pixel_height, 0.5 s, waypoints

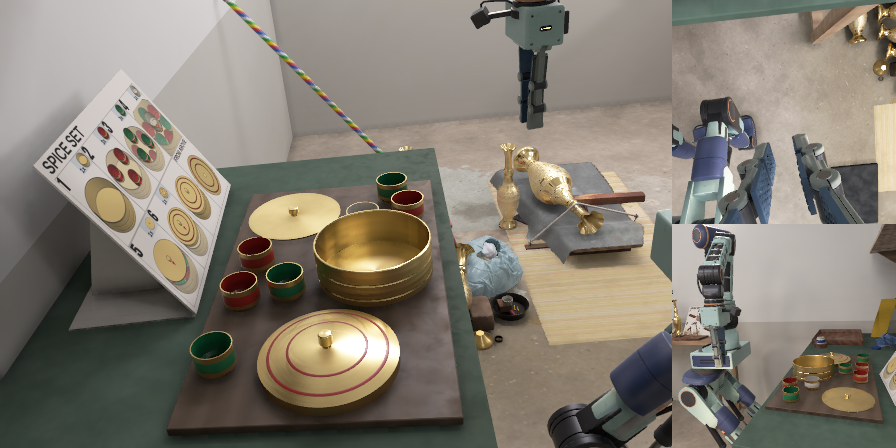R 277 425 1037, 0 100 0, -12 0 99, 21. Camera 567, -6 50 86, 99 12 0

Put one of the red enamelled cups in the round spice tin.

R427167104499490500500
